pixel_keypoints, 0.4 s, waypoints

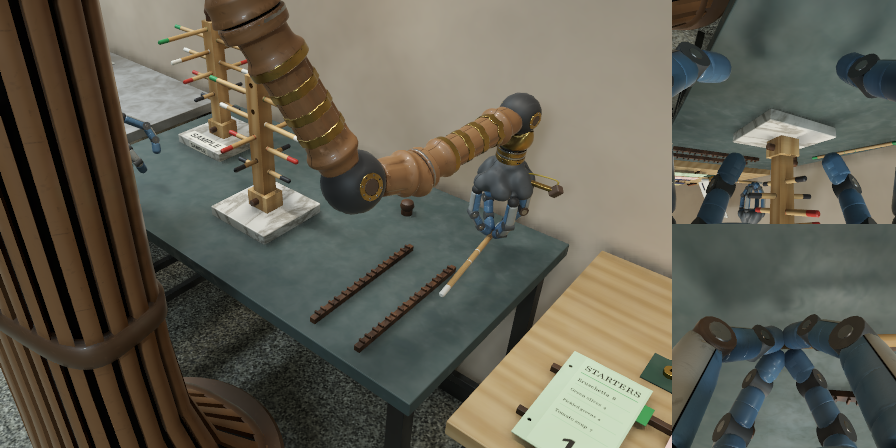R 354 10 1394, -3 81 59, -99 6 -14, 8, tips 0 -13 176, 14 -2 177, -2 14 177, -14 3 177. L -516 -150 1588, 54 73 43, -51 -12 85, 120, tips 0 70 179, 70 0 179, 0 -70 179, -69 0 179. Camera 1657, 1 -83 -56

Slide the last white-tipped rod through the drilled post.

R653352518637414526630414526t500506497i491502495m501490494r511497494 L266356500292410498305413502i499500500m500500500r500500500
